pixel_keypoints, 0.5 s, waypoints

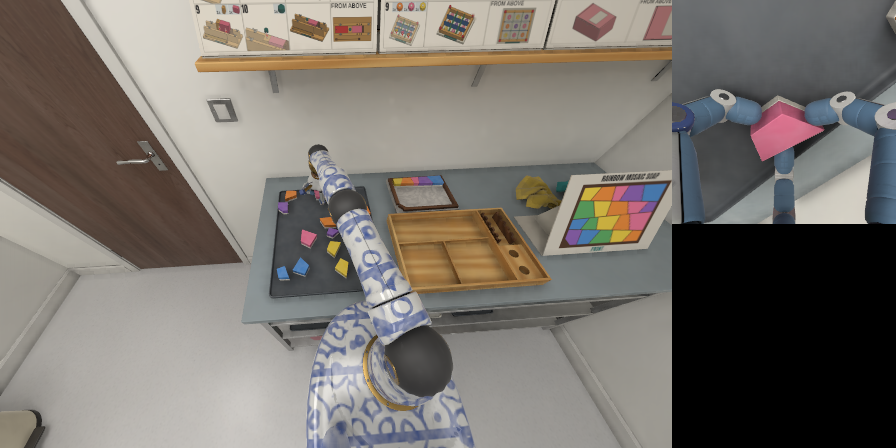R -77 -128 1018, -6 46 89, -29 -86 43, 39, tips 0 -28 133, 23 13 133, -24 14 133. Base. Camera 744, 0 -61 -79

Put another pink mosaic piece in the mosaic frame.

R482432497484463502482452494t500506498i496498498m505497497 B500500500
